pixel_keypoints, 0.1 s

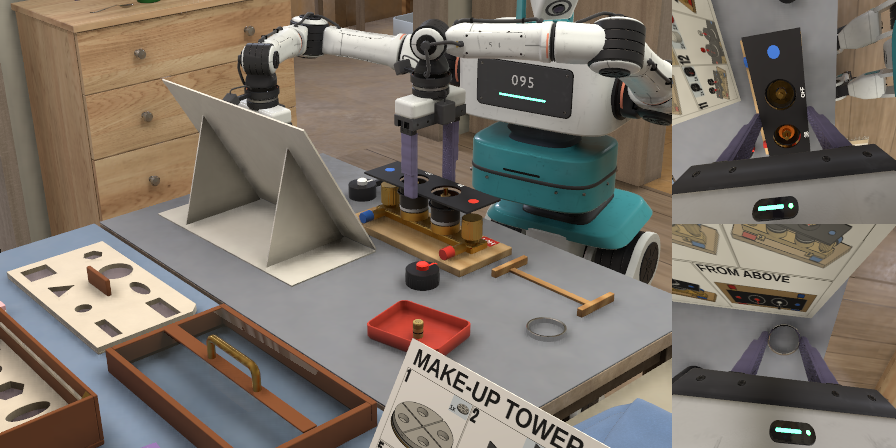R -140 -86 2101, 3 91 41, -63 -30 72, 59. L 167 -71 1817, 3 91 41, 77 -28 58, 83. Base. Camera 791, -3 -91 -41

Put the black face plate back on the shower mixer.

R428354500442443502422429498 L593345501610431499573451503 B500500500
